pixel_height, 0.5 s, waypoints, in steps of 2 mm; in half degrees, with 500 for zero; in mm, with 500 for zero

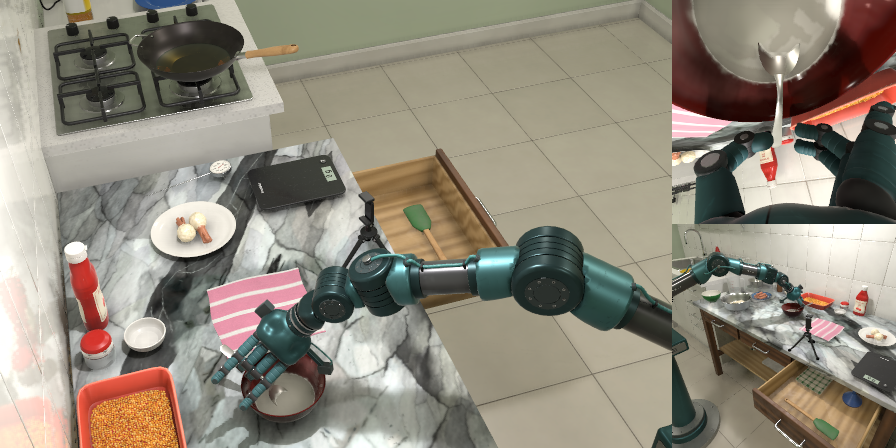R -198 1216 1035, -66 75 5, -31 -21 -93, 23, tips 0 -21 128, 35 99 132, 12 19 130, -12 19 130, -35 100 131. Camera 2106, -2 65 76, 100 3 0

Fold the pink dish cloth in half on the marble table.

R254337478500500500508t500496500i500504496m500504500r500504500l500503497
